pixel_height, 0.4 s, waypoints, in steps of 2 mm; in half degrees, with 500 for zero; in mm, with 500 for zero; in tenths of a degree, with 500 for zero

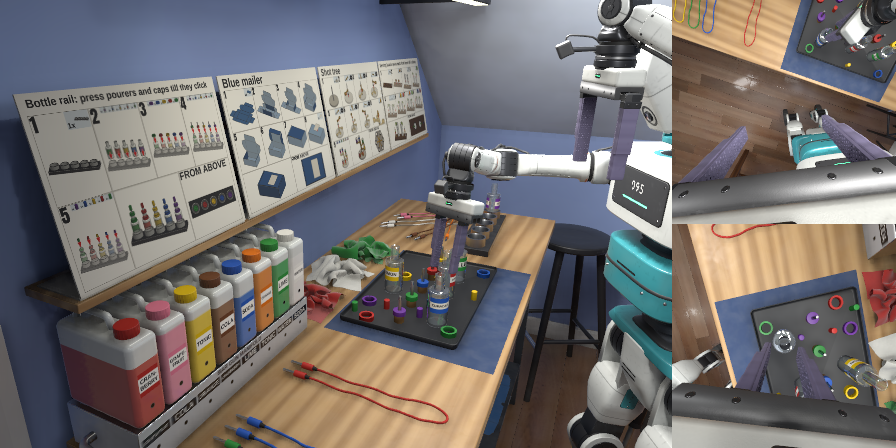R 259 508 1117, -12 99 -11, -66 0 75, 44. L 470 210 903, 0 100 0, 2 0 100, 128. Base. Camera 1548, 0 34 94, 100 0 0

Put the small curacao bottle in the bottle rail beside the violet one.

R440265520500493501500 L596162669 B500500500
